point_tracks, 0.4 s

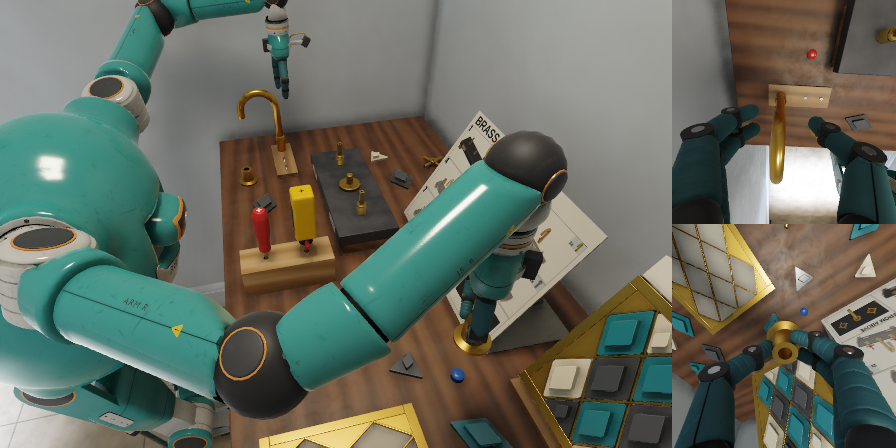R 180 126 553, 1 76 65, 31 -62 72, 20, tips 0 -20 145, 12 14 146, -12 20 146. L -145 -378 1180, 2 76 65, 22 63 -74, 54, tips 0 36 145, 12 -36 147, -12 -35 147. Base. Camera 692, -2 -76 -65
0: (494.7, 254.8, 0.474)
1: (472.2, 332.7, 0.538)
2: (474.5, 308.5, 0.567)
3: (0.000, -0.020, 0.145)
4: (0.012, 0.014, 0.146)
5: (-0.012, 0.020, 0.146)
10: (278.0, 41.8, 1.102)
11: (284.4, 92.0, 1.153)
12: (280.9, 81.4, 1.208)
13: (0.000, 0.036, 0.145)
14: (0.012, -0.036, 0.147)
15: (-0.012, -0.035, 0.147)
base: (0.000, 0.000, 0.000)

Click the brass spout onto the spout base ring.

0: (494.6, 254.5, 0.474)
1: (472.6, 327.8, 0.544)
2: (474.0, 312.6, 0.562)
3: (0.000, 0.005, 0.133)
4: (0.012, -0.001, 0.140)
5: (-0.012, -0.004, 0.135)
10: (274.5, 53.9, 1.123)
11: (280.8, 102.0, 1.177)
12: (277.9, 92.4, 1.226)
13: (0.000, 0.032, 0.145)
14: (0.012, -0.031, 0.147)
15: (-0.012, -0.031, 0.147)
